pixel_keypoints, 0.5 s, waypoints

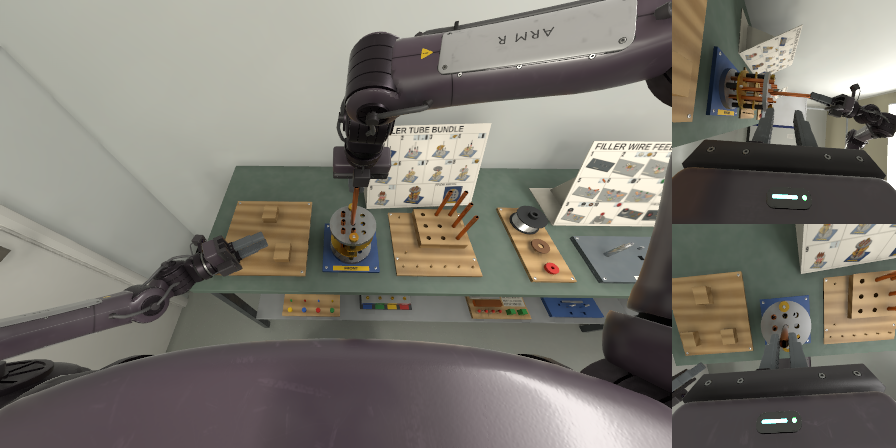R 50 -90 541, 0 34 94, 100 1 0, 13. L -196 44 585, 88 -40 27, 0 -56 -83, 28. Base. Head 0 56. Camera 1562, 0 -56 -83

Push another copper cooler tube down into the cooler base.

R522440646513473617522473617 L378554500422516500427530500 B500500500
